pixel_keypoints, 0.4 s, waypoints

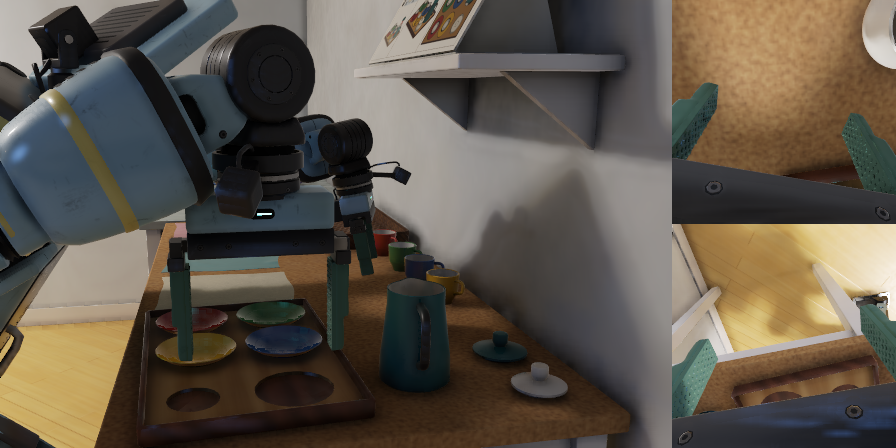R -60 92 534, 0 98 20, -98 4 -19, 110. L 57 62 1140, 20 96 18, -12 20 -97, 96. Base. Camera 378, 0 -98 -20

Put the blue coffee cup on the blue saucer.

R423450500 L534446571554548575555526563 B500500500
